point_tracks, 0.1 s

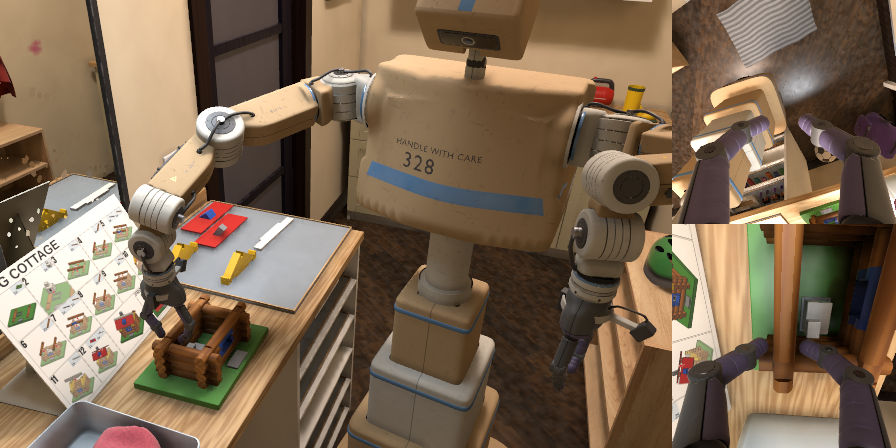R -338 226 1130, -2 84 54, 96 17 -24, 30, tips 0 -24 146, 0 23 146. L 343 221 820, -3 88 48, -68 33 -65, 29, tips 0 23 146, 0 -22 147. Base. Camera 841, 3 -88 -48
0: (161.3, 287.9, 1.065)
1: (159.4, 330.6, 1.136)
2: (181.2, 336.1, 1.124)
3: (0.000, -0.024, 0.146)
4: (0.000, 0.023, 0.146)
10: (585.2, 306.5, 0.762)
11: (558.7, 380.1, 0.804)
12: (572.0, 363.5, 0.835)
13: (0.000, 0.023, 0.146)
14: (0.000, -0.022, 0.147)
base: (0.000, 0.000, 0.000)

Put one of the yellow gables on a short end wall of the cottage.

0: (160.6, 283.2, 1.059)
1: (158.7, 326.4, 1.130)
2: (180.7, 331.9, 1.118)
10: (585.2, 306.6, 0.762)
11: (558.6, 380.2, 0.804)
12: (572.0, 363.6, 0.835)
